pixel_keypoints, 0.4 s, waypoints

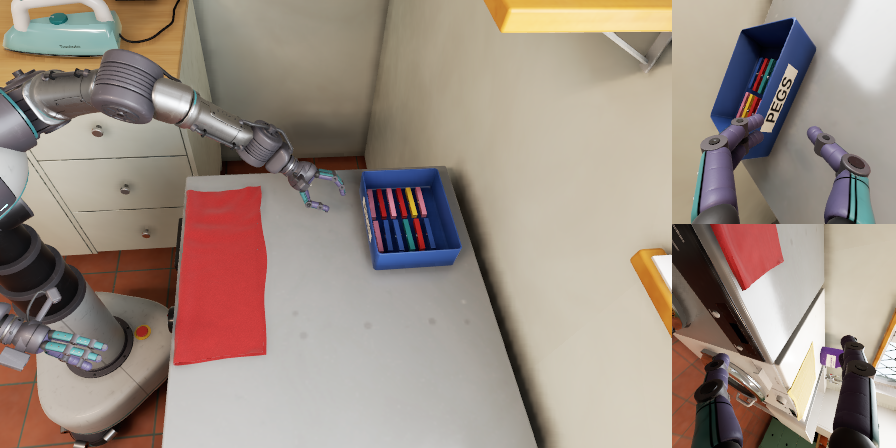R -338 186 651, 82 46 35, 54 -40 -74, 83, tips 0 -51 96, 8 50 97, -8 50 97. L -6 -49 889, 74 52 42, -66 70 29, 35, tips 0 25 97, 8 -21 97, -8 -21 97. Camera 776, 6 -58 -81

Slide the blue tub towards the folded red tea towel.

R163649500250709500261688500t500500500i500500500m500500500 L480399507514462528532440525t500496500i500501500m500501500
